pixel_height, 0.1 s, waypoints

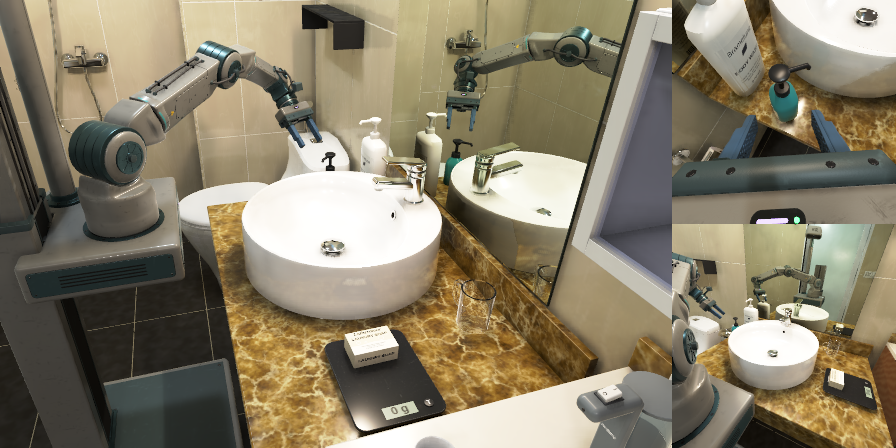R -74 557 1484, 52 71 -48, -68 1 -73, 64. Camera 730, 1 50 87, 100 -1 0

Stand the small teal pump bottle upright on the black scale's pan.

R321154137
